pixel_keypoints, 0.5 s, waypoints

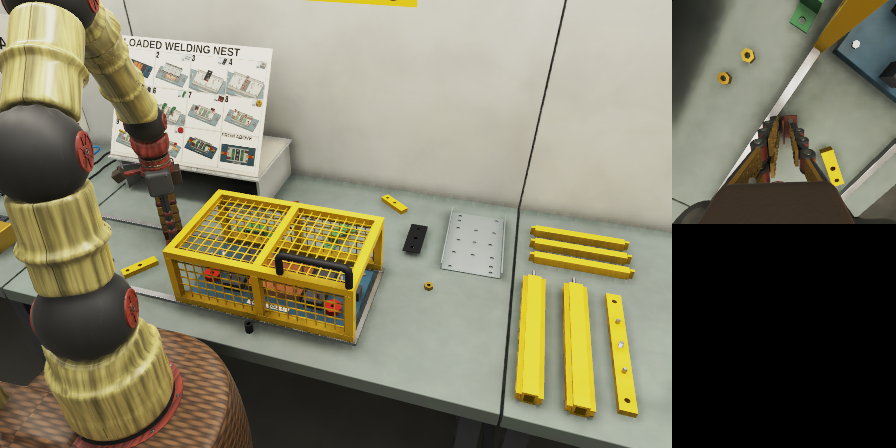R -387 13 1257, 1 80 60, 32 57 -76, 16. Camera 1603, -2 -80 -60

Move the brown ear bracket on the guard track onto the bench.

R326443500336503495337510505
